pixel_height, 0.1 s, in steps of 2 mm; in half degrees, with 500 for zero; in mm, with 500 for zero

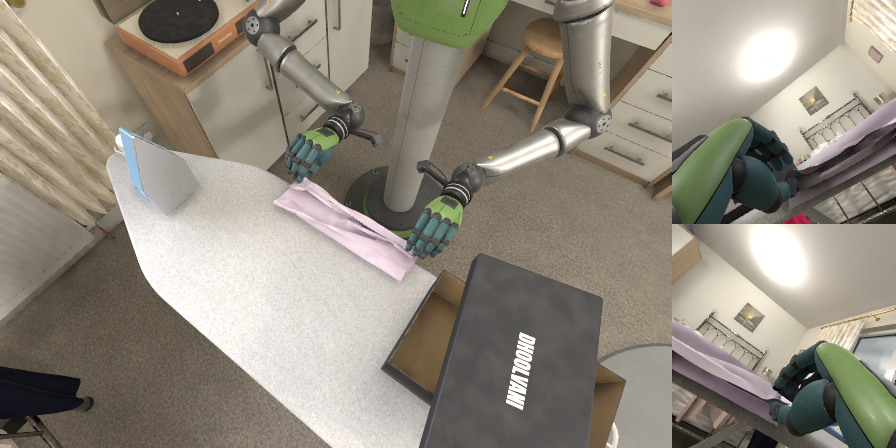R -96 683 480, -52 50 -69, -29 -86 -41, 17, tips 15 31 124, 21 63 125, 4 62 125, -13 62 122, -28 64 109. L 147 682 298, -52 48 -70, 28 88 40, 17, tips 15 -31 124, 21 -63 125, 4 -62 125, -13 -63 122, -27 -64 109. Camera 1588, -2 89 46, 100 2 0

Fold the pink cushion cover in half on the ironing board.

R296171453500500500499t500501500i500500500m500500500r500500500l500500500 L421249454t500501500i500500500m500498500r500498500l500498500
